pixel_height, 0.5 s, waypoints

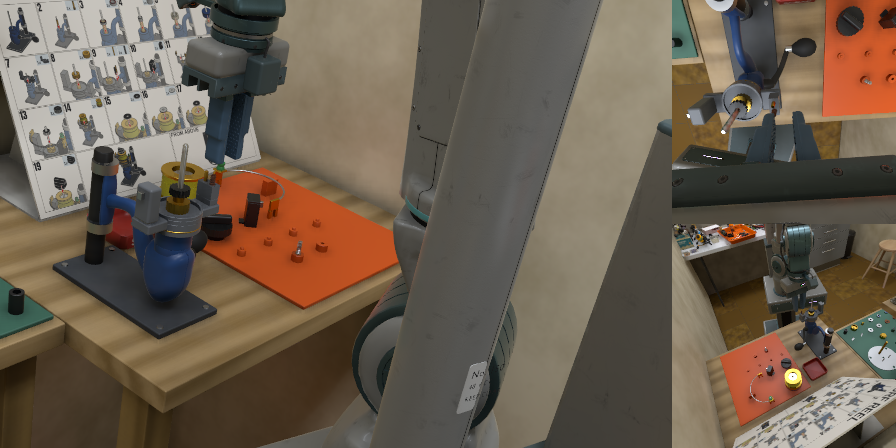R -50 374 949, 0 100 1, 60 0 80, 17. Camera 564, 8 42 90, 98 -19 0

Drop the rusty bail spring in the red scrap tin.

R220149192499504500500
